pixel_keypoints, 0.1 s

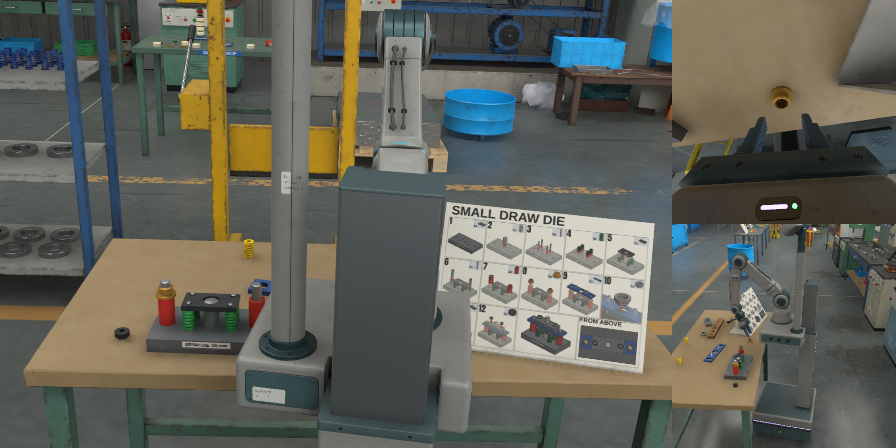R 108 187 1547, -8 100 -4, 99 7 -9, 50. Base. Camera 809, 3 -93 -37

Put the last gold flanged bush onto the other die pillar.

R555556503 B500500500
